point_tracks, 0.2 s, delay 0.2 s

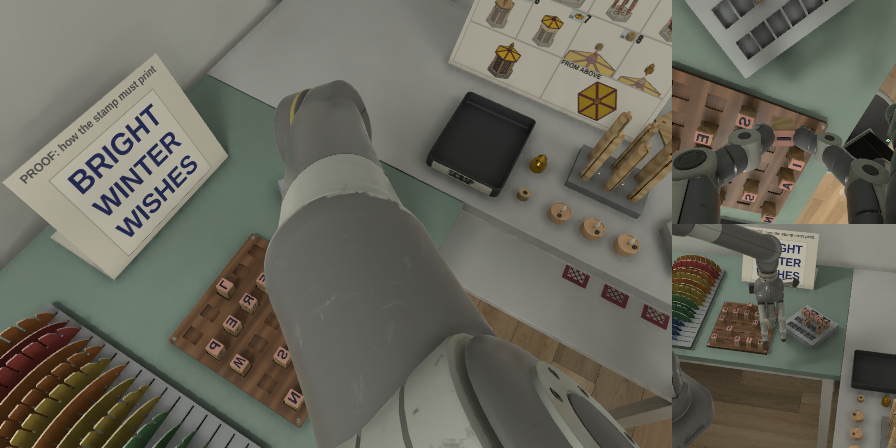R -5 46 732, 2 51 86, 98 16 -12, 16, tips 0 -21 175, 30 102 174, 0 19 177, -30 102 173. Camera 749, 5 -49 -87
0: (329.0, 211.9, 0.629)
1: (319.9, 252.0, 0.734)
2: (343.7, 256.0, 0.730)
3: (0.000, -0.021, 0.175)
4: (0.030, 0.102, 0.174)
5: (0.000, 0.019, 0.177)
6: (-0.030, 0.102, 0.173)

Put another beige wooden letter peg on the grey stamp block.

0: (340.6, 179.8, 0.654)
1: (335.3, 224.5, 0.758)
2: (346.2, 217.4, 0.763)
3: (0.000, -0.011, 0.172)
4: (0.030, 0.100, 0.174)
5: (0.000, 0.003, 0.171)
6: (-0.030, 0.095, 0.176)
